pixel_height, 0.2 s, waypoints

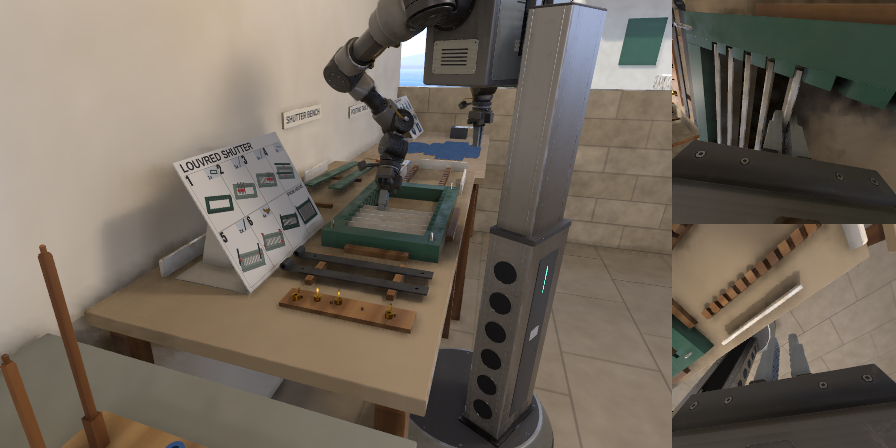R 533 284 1558, 0 100 0, 66 0 75, 15. L 135 414 1158, -20 82 -54, 29 57 77, 7. Base. Camera 446, 0 37 93, 100 0 0

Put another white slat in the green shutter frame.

R476142163 L380210033500500500515 B500500500
